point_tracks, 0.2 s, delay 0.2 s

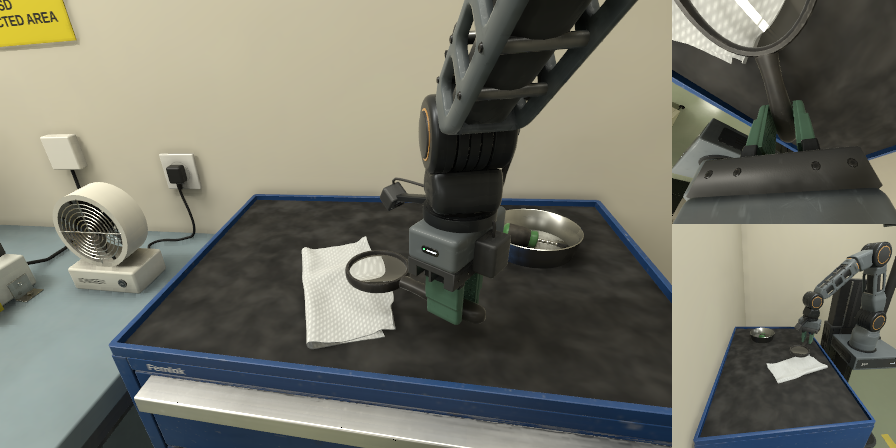R 130 84 441, 8 89 46, 72 -37 59, 24. Camera 343, -8 -88 -46
0: (458.8, 200.4, 0.386)
1: (441.0, 308.8, 0.428)
2: (462.9, 289.6, 0.454)

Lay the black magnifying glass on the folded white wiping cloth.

0: (403.4, 194.2, 0.408)
1: (395.2, 291.2, 0.460)
2: (410.2, 285.3, 0.468)
